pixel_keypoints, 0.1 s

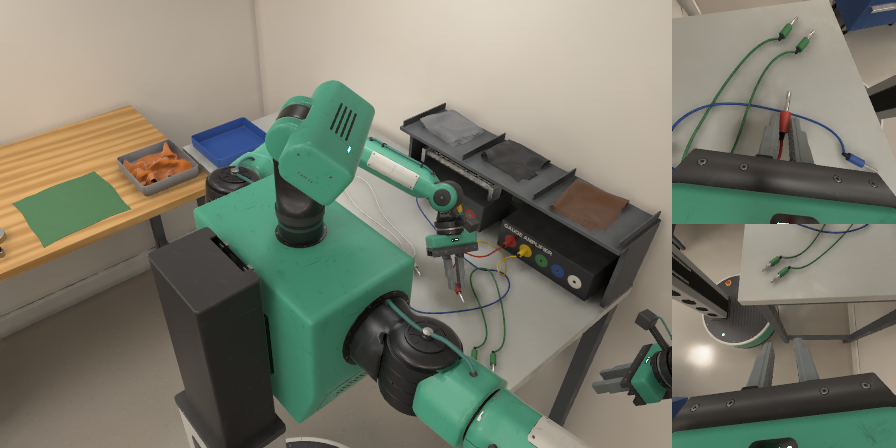R 494 289 1070, -45 37 81, 67 -47 58, 26. L 284 141 1374, 13 99 7, -97 14 -19, 13. Base. Camera 1891, 0 -77 -64

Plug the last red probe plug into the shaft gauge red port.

R824717500 L606505504612580505621576506
